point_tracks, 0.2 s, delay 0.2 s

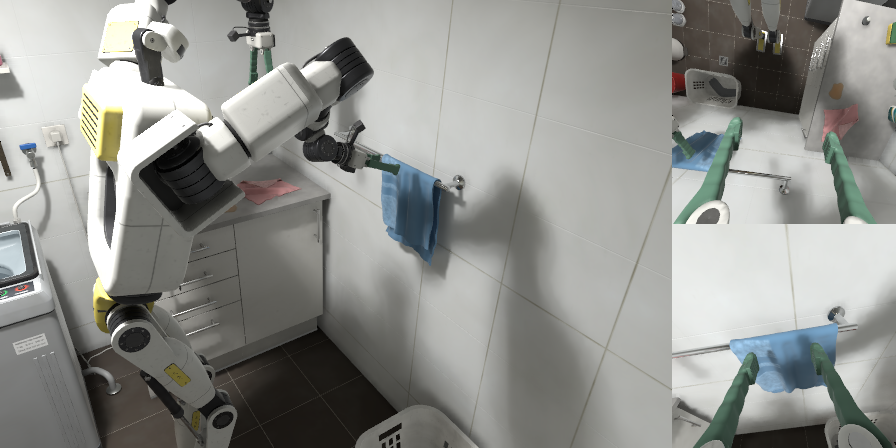R 149 -183 1502, 78 9 62, 54 40 -74, 81. L -233 -439 1555, -1 88 48, -54 -41 73, 124. Camera 1776, 1 -88 -48
0: (354.4, 156.2, 1.427)
1: (373.9, 158.1, 1.539)
2: (394.3, 168.5, 1.465)
10: (259.1, 44.7, 1.498)
11: (252.0, 80.1, 1.608)
12: (271.8, 89.2, 1.502)

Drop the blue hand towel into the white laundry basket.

0: (356.8, 156.7, 1.433)
1: (376.1, 158.6, 1.545)
2: (396.5, 169.1, 1.470)
10: (259.2, 44.8, 1.498)
11: (252.1, 80.2, 1.608)
12: (271.9, 89.3, 1.502)
